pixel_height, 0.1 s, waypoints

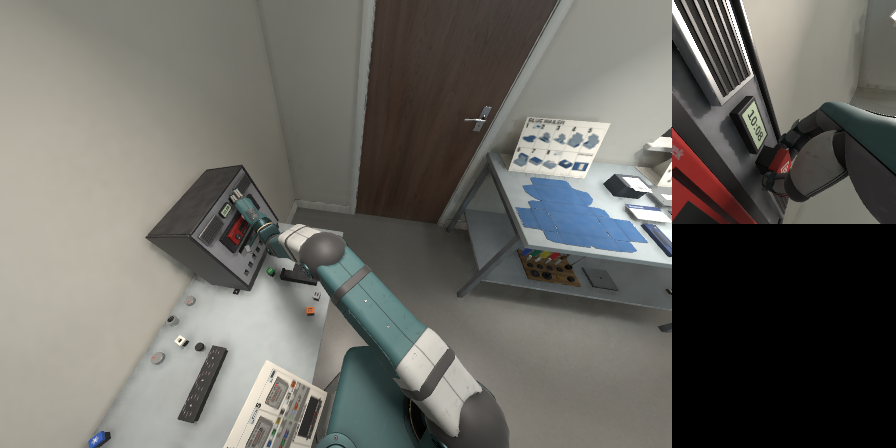R -360 573 590, -60 25 76, -24 -96 13, 24, tips 16 28 124, 21 66 125, 4 68 125. Base. Head 16 50. Camera 894, 0 77 64, 100 0 0

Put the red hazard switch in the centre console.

R235199321498500492486t501517495i499489497m499493498 B500500500 E499500
